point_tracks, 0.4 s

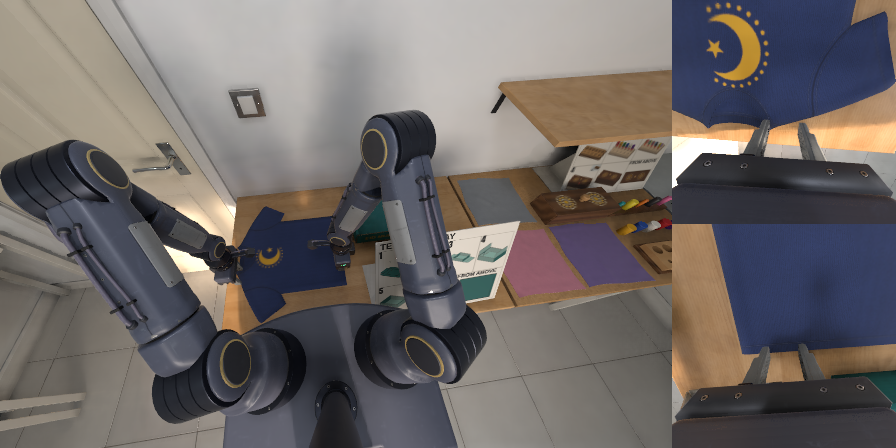R 14 134 818, 0 53 85, -14 -84 52, 40. L -338 177 791, 0 53 85, 14 84 -52, 40. Base. Head -8 58. Camera 808, 0 -53 -85
0: (339.7, 245.7, 0.716)
1: (340.3, 268.6, 0.802)
2: (337.8, 253.0, 0.833)
10: (222.7, 260.8, 0.690)
11: (236.5, 282.9, 0.776)
12: (238.0, 266.2, 0.807)
base: (0.000, 0.000, 0.000)
head: (-0.138, 1.011)

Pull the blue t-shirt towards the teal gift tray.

0: (340.1, 245.5, 0.716)
1: (340.7, 268.4, 0.802)
2: (338.2, 252.9, 0.834)
10: (222.8, 260.8, 0.690)
11: (236.6, 282.8, 0.776)
12: (238.0, 266.1, 0.808)
head: (-0.140, 1.011)
